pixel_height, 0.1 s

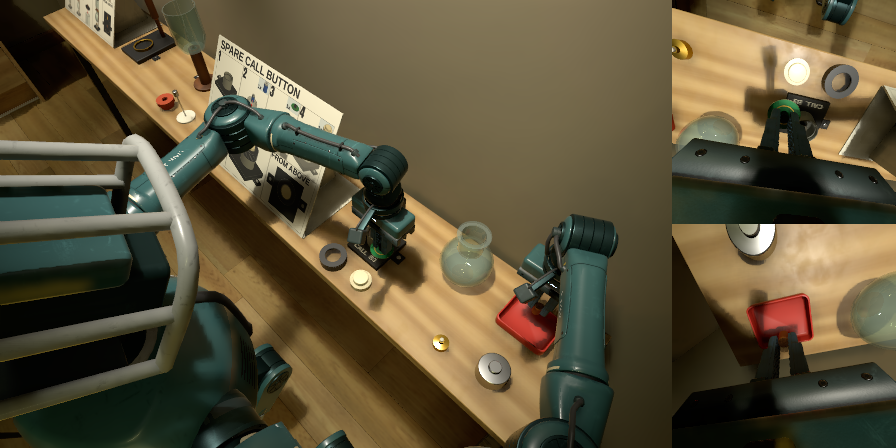R 306 741 342, 0 100 0, -69 0 72, 13. L 34 718 468, 0 100 0, -69 0 72, 12. Base. Camera 817, -6 81 59, 100 8 0

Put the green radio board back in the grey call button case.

R540304077500500500494 L379225091500500500495 B500500500
